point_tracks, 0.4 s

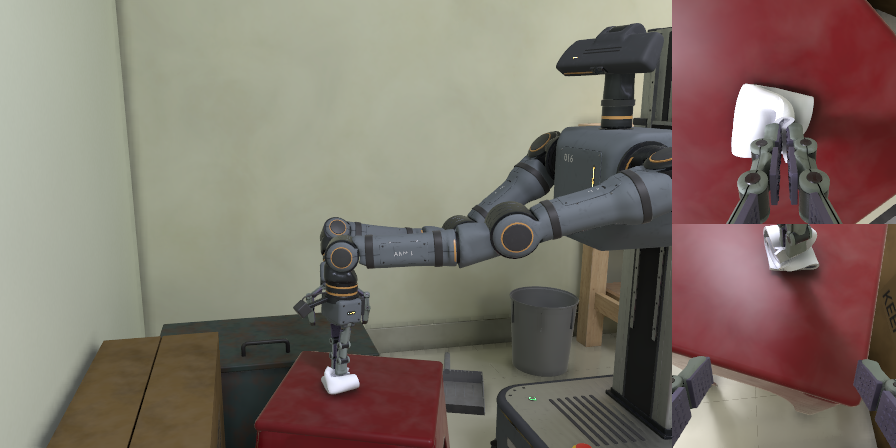R 7 225 1356, 4 88 -47, -100 2 -4, 106. L 6 283 1210, -3 98 18, -50 -17 85, 3. Camera 1007, -2 -98 -21
0: (335.8, 273.7, 1.413)
1: (365.8, 321.9, 1.359)
2: (310.0, 323.5, 1.353)
10: (340.0, 306.2, 1.188)
11: (335.3, 361.4, 1.219)
12: (341.1, 365.6, 1.200)

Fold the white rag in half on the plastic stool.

10: (340.1, 305.9, 1.193)
11: (332.9, 359.6, 1.231)
12: (342.8, 366.7, 1.197)
